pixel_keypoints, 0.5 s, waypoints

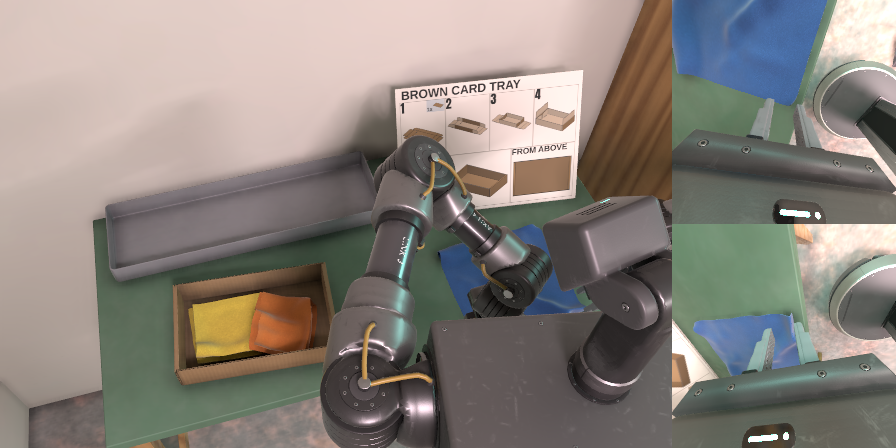R 511 152 1322, -11 38 92, 24 91 -35, 29. L 291 202 1288, 7 34 94, 28 90 -34, 29. Base. Camera 1203, -2 -61 -79

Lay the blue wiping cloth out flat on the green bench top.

R766523502737548500748583494 L647570500643625491633588498
